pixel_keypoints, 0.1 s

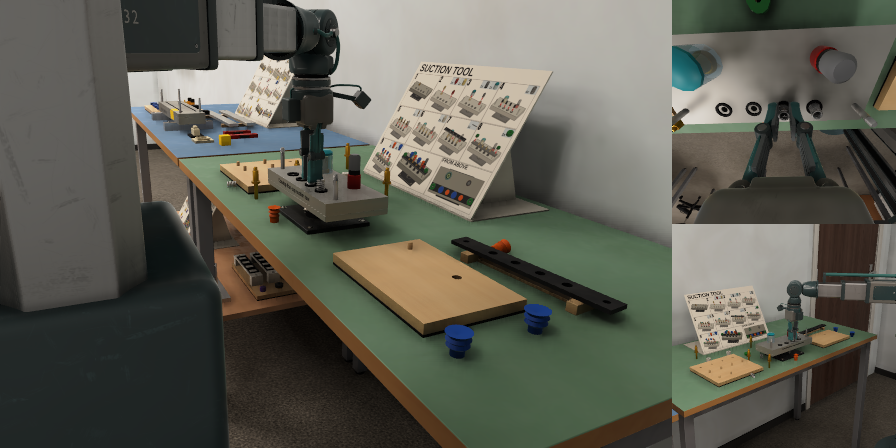R -41 -89 944, -1 95 33, 44 30 -85, 13. Base. Camera 1109, 2 -95 -32

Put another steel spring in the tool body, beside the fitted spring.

R475316500471418505480426495 B500500500
